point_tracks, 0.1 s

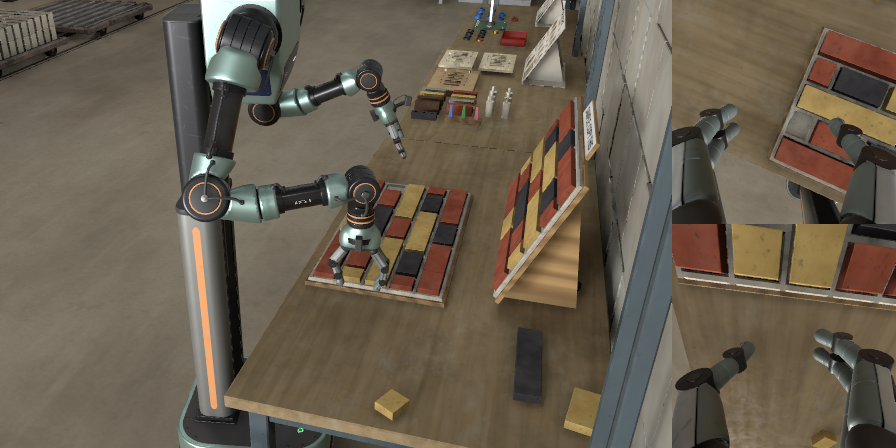R 51 127 1568, -1 88 48, 99 6 -9, 65, tips 0 -41 145, 12 41 146, -12 41 146. L 187 -235 2064, 40 75 53, 7 55 -83, 102, tips 0 60 146, 12 -59 147, -12 -59 147. Base. Camera 1791, 0 -88 -48
0: (359.3, 233.1, 1.510)
1: (338.9, 278.6, 1.572)
2: (377.1, 281.3, 1.564)
3: (0.000, -0.041, 0.145)
4: (0.012, 0.041, 0.146)
5: (-0.012, 0.041, 0.146)
10: (383.8, 108.9, 2.000)
11: (401.8, 152.6, 2.013)
12: (395.8, 133.8, 2.114)
13: (0.000, 0.060, 0.146)
14: (0.012, -0.059, 0.147)
15: (-0.012, -0.059, 0.147)
base: (0.000, 0.000, 0.000)

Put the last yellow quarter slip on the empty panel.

0: (364.6, 244.6, 1.464)
1: (343.6, 292.6, 1.521)
2: (383.1, 292.1, 1.523)
3: (0.000, -0.042, 0.145)
4: (0.012, 0.040, 0.146)
5: (-0.012, 0.041, 0.147)
10: (383.8, 108.9, 2.001)
11: (401.8, 152.6, 2.013)
12: (395.8, 133.8, 2.115)
13: (0.000, 0.059, 0.145)
